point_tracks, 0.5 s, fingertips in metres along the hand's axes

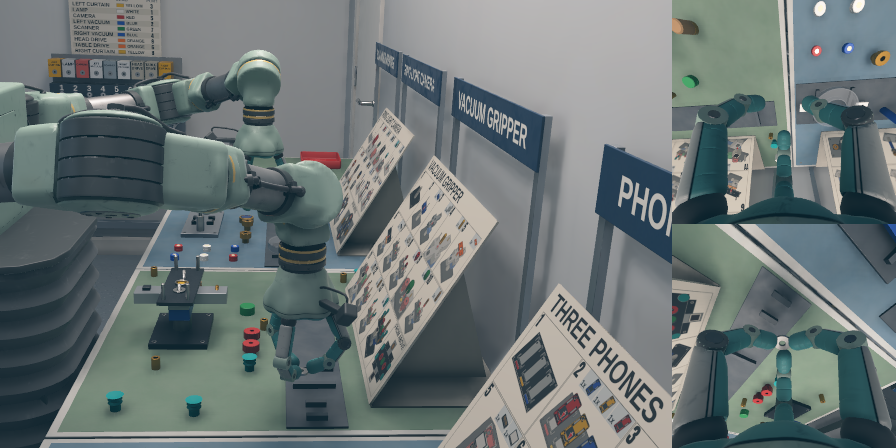R -48 195 978, -4 96 29, -99 1 -17, 14, tips 0 -17 132, 12 7 132, -12 7 132. L -152 -47 1452, -4 96 28, -50 -26 83, 49, tips 0 32 147, 29 -16 147, -29 -17 147. Base. Camera 523, 4 -96 -28
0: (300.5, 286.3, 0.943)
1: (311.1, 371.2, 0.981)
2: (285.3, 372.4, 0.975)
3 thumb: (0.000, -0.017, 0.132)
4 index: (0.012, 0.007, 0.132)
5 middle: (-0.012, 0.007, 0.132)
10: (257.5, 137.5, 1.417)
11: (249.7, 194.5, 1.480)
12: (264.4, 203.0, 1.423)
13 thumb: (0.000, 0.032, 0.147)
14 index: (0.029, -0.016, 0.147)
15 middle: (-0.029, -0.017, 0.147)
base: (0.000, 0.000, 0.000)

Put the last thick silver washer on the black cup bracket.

0: (263.1, 237.1, 0.997)
1: (268.6, 318.4, 1.036)
2: (255.7, 321.2, 1.026)
3 thumb: (0.000, -0.015, 0.131)
4 index: (0.009, 0.005, 0.130)
5 middle: (-0.009, 0.005, 0.130)
10: (257.5, 137.5, 1.418)
11: (254.0, 197.0, 1.463)
12: (259.9, 200.4, 1.440)
13 thumb: (0.000, 0.010, 0.140)
14 index: (0.005, -0.003, 0.137)
15 middle: (-0.005, -0.003, 0.137)
